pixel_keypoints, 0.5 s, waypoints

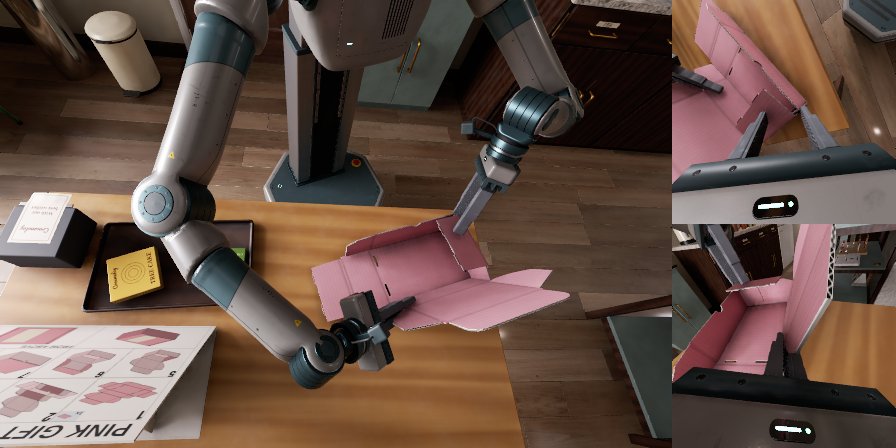R 156 171 643, 72 -14 68, 30 95 -12, 4. L 289 -9 705, -26 76 59, 27 -53 80, 62. Base. Camera 1482, 11 -43 -90

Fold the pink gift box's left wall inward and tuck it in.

R533627519569605515573616509 L650429501621483497623507505 B500500501
